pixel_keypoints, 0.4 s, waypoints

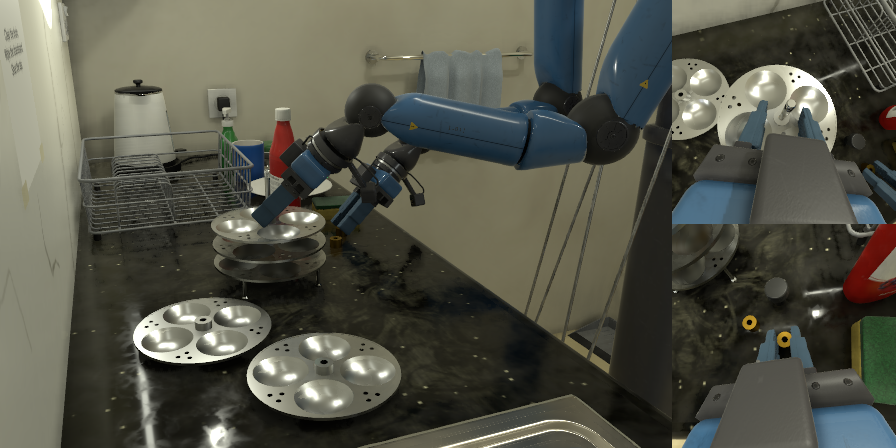R 14 0 1170, -64 76 -4, -41 -30 86, 21. L -104 -21 952, -69 62 37, 21 -32 93, 46. Base. Camera 403, 0 -95 -32

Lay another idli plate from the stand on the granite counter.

R546427500514506491499491509 L485403500436475484430484517 B499499500
